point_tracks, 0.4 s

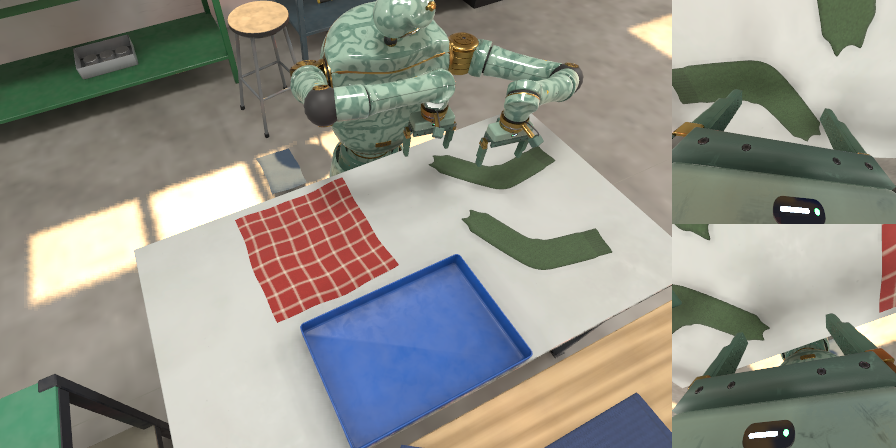R 258 -219 1161, 4 57 82, -97 21 -10, 110. L 467 -191 1162, 5 57 82, -97 23 -10, 110. Base. Camera 992, -4 -57 -82
0: (431.8, 113.4, 1.063)
1: (446.5, 142.3, 1.168)
2: (403.4, 150.8, 1.155)
10: (510.6, 124.0, 1.064)
11: (476.6, 161.0, 1.156)
12: (518.7, 151.6, 1.169)
base: (0.000, 0.000, 0.000)

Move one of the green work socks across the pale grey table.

0: (431.8, 113.6, 1.063)
1: (446.5, 142.4, 1.168)
2: (403.4, 151.0, 1.155)
10: (510.6, 124.3, 1.064)
11: (476.6, 161.2, 1.156)
12: (518.7, 151.8, 1.169)
base: (-0.004, 0.086, 0.007)
